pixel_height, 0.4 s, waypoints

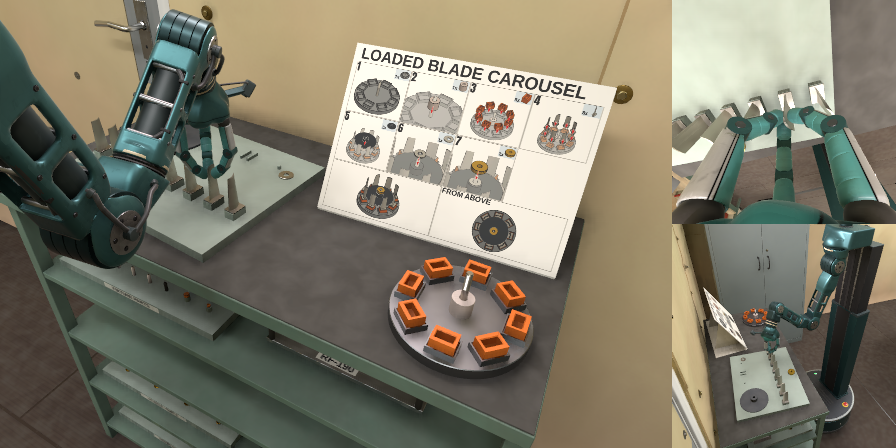R -201 430 731, 0 100 0, 20 0 -98, 4, tips 0 -9 153, 12 7 153, -7 4 154. Base. Camera 523, 2 59 80, 100 -4 0

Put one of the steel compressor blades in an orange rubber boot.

R206162103500500500522t500524483i468481474m529484474 B500500500
